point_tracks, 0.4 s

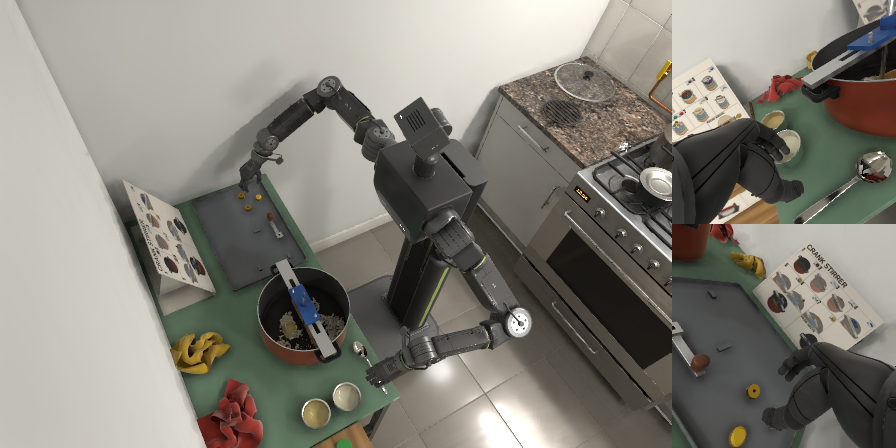R -325 -149 1927, -6 59 81, -72 53 -44, 44, tips 13 11 104, 20 68 105, 5 67 105, -8 34 56, -18 33 50. L 126 451 1535, -17 39 90, 88 -36 32, 35, tips 13 -15 105, 18 -63 105, 3 -63 105, -10 -64 102, -24 -66 92. Base. Camera 1620, 6 -59 -81
0: (248.8, 163.5, 1.830)
1: (257.7, 180.6, 1.941)
2: (244.6, 188.7, 1.913)
3: (0.013, 0.011, 0.104)
4: (0.020, 0.068, 0.105)
5: (0.005, 0.067, 0.105)
6: (-0.008, 0.034, 0.056)
7: (-0.018, 0.033, 0.050)
10: (386.2, 363.7, 1.427)
11: (383.5, 365.1, 1.544)
12: (368.3, 373.1, 1.526)
13: (0.013, -0.015, 0.105)
14: (0.018, -0.063, 0.105)
15: (0.003, -0.063, 0.105)
16: (-0.010, -0.064, 0.102)
17: (-0.024, -0.066, 0.092)
base: (0.000, 0.000, 0.000)

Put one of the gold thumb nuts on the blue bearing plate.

0: (248.8, 163.5, 1.830)
1: (259.1, 179.7, 1.944)
2: (243.2, 189.6, 1.910)
3: (0.013, -0.010, 0.103)
4: (0.014, 0.089, 0.103)
5: (0.005, 0.038, 0.068)
6: (-0.008, 0.034, 0.055)
7: (-0.017, 0.033, 0.050)
10: (386.2, 363.7, 1.427)
11: (383.5, 365.0, 1.544)
12: (368.2, 373.1, 1.526)
13: (0.013, -0.015, 0.104)
14: (0.018, -0.062, 0.105)
16: (-0.010, -0.063, 0.102)
